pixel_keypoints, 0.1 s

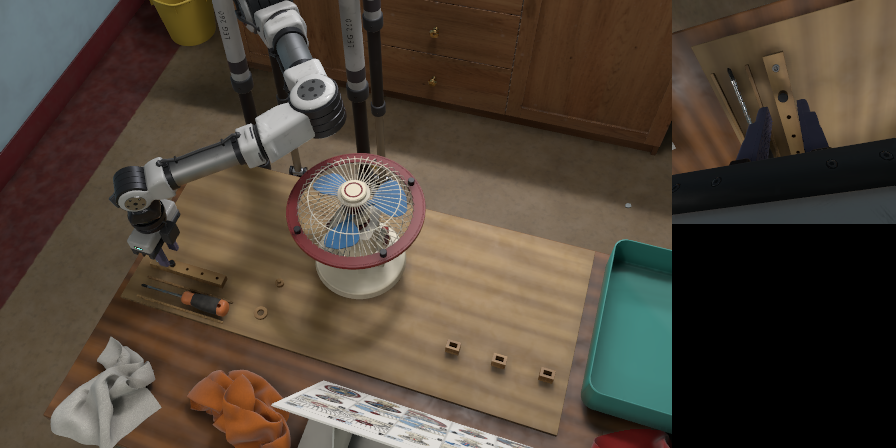R -344 60 1474, 8 55 83, 35 -79 49, 29. Base. Camera 1297, -8 -56 -83

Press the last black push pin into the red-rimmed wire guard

R315494500327557500338528500 B500500500
